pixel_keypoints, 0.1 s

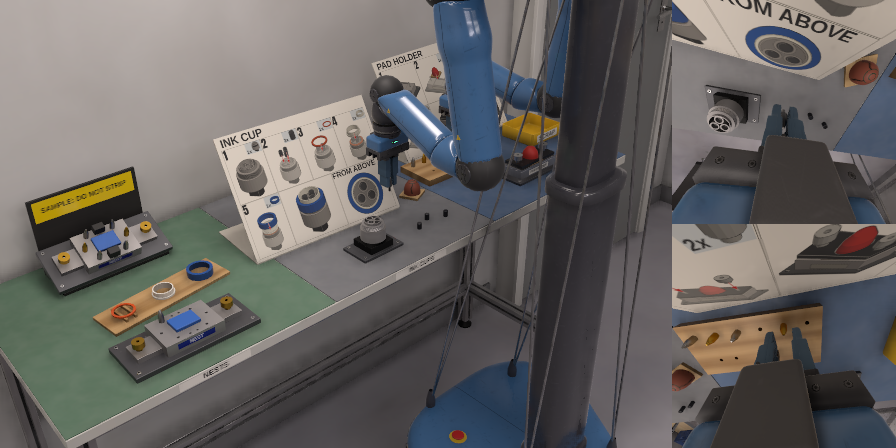R 340 -254 2221, 5 86 50, 78 -35 52, 24. L 126 -106 1883, 5 87 50, 77 -35 53, 10. Base. Camera 968, -5 -87 -50

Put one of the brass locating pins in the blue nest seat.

R619308501 L550365500553431499548435501 B500500500
